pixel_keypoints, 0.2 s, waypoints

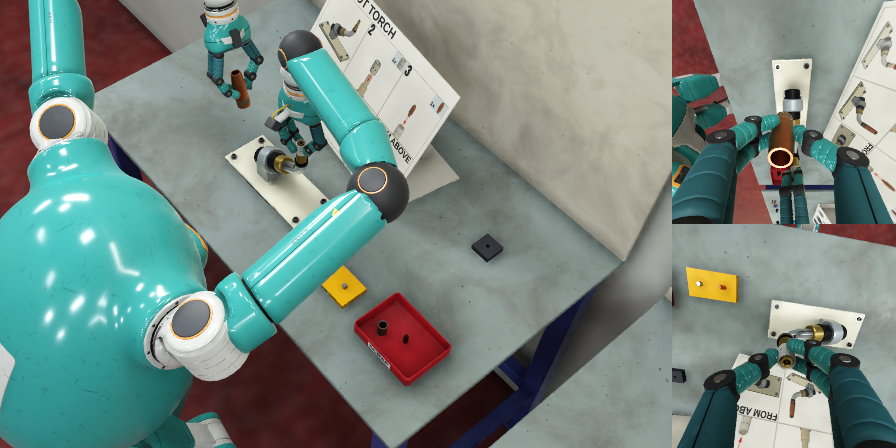R -64 -145 1630, -2 58 81, -78 -52 35, 8, tips 0 -13 145, 12 11 146, -12 13 146. L -183 -262 1671, 13 74 66, 82 -45 35, 13, tips 0 16 145, 12 -12 146, -12 -16 146. Base. Camera 2233, 2 -58 -81

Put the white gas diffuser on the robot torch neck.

R464315500472389500458376501t500497500i500503500m500503500 L390210500408290498399296501t500470484i500521490m500530484
